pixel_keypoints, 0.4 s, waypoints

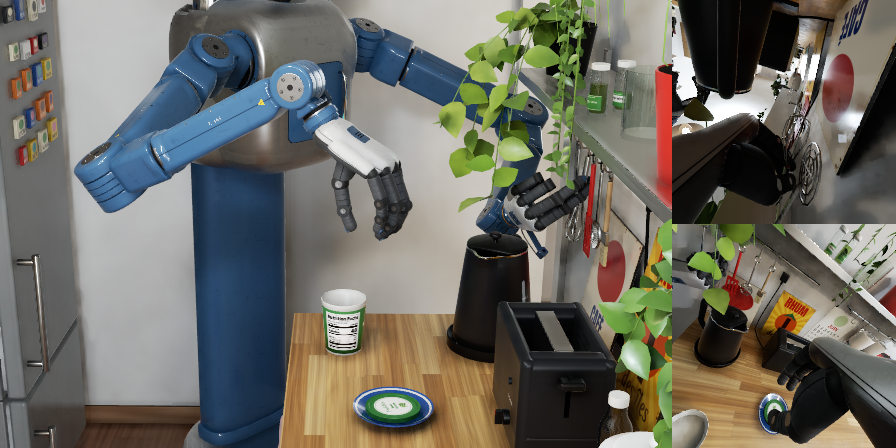R 58 -1 1758, 0 95 31, 94 11 -33, 46, tips 21 33 177, 30 100 178, 6 100 177, -17 101 173, -40 104 155. L 505 -78 2024, 70 -51 -50, 41 -28 87, 3, tips 22 -54 176, 33 -75 178, 9 -80 178, -14 -58 84, -30 -58 77. Camera 850, 1 -95 -31

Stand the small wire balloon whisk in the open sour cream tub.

R532399500515495499548500500t500500500i500500499m500500500r500501500l500501500 L693480498740434497739436500t500489496i500503499m500508497r500499495l500499496
